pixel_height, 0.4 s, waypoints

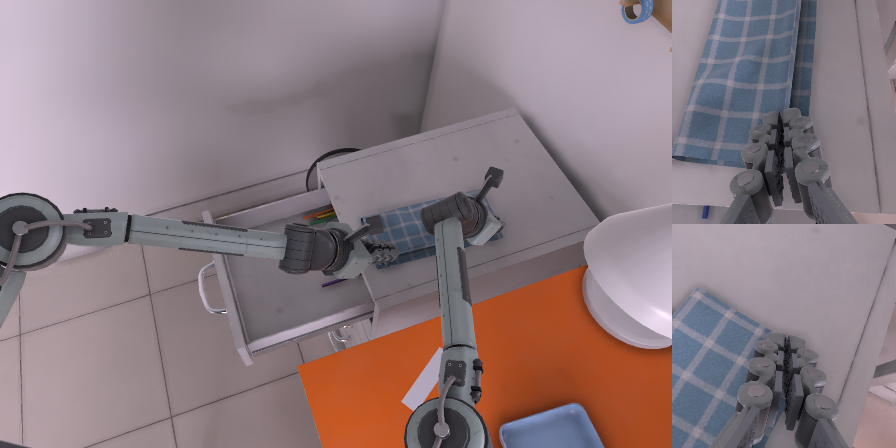R 294 821 516, 55 74 40, 58 0 -81, 2. L 88 818 452, 62 70 36, 51 -1 -86, 2. Camera 962, -1 85 53, 100 1 0

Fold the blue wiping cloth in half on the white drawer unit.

R499223156500500499499 L388250152500500501498
